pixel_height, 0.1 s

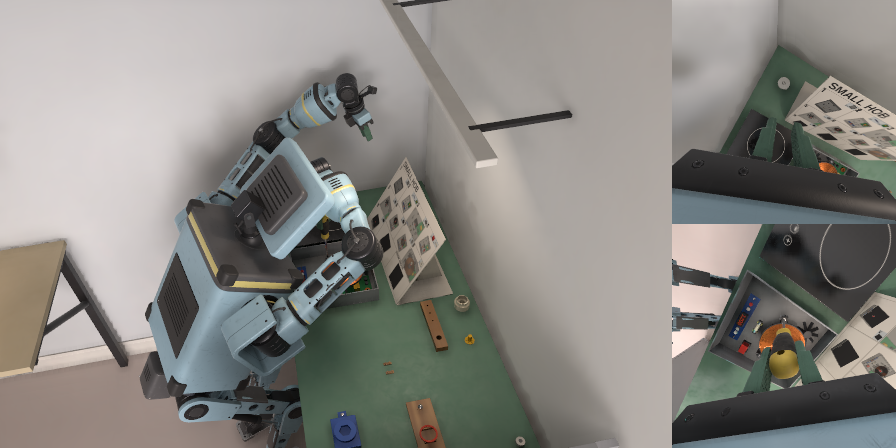R -136 1236 1326, 1 100 1, 56 -1 83, 31. L 21 1101 1605, 27 96 12, 44 -1 -90, 22. Base. Camera 1454, -5 68 73, 100 8 0

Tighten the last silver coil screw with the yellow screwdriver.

R322222214499559500491 L366134353 B500500500
